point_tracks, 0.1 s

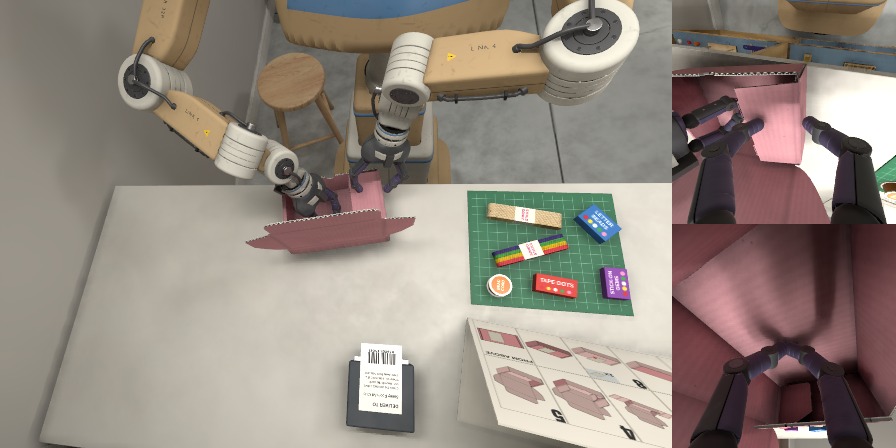R -4 -13 817, 45 42 78, 37 -89 27, 0, tips 0 -3 144, 0 6 145. L 83 -80 756, -10 54 84, 99 0 12, 45, tips 0 30 146, 0 -32 147. Base. Camera 1573, -15 -34 -93
0: (306.7, 192.2, 0.723)
1: (331.6, 221.2, 0.814)
2: (334.8, 213.7, 0.820)
3: (0.000, -0.003, 0.144)
4: (0.000, 0.006, 0.145)
10: (385.5, 146.0, 0.656)
11: (388.0, 186.2, 0.760)
12: (358.7, 186.0, 0.752)
13: (0.000, 0.030, 0.146)
14: (0.000, -0.032, 0.147)
base: (0.000, 0.000, 0.000)

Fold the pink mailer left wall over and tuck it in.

0: (307.5, 193.0, 0.728)
1: (332.1, 221.6, 0.820)
2: (335.2, 214.1, 0.825)
3: (0.000, 0.026, 0.125)
4: (0.000, -0.035, 0.113)
10: (385.3, 146.5, 0.656)
11: (388.1, 186.6, 0.761)
12: (358.6, 186.5, 0.753)
14: (0.000, -0.031, 0.146)
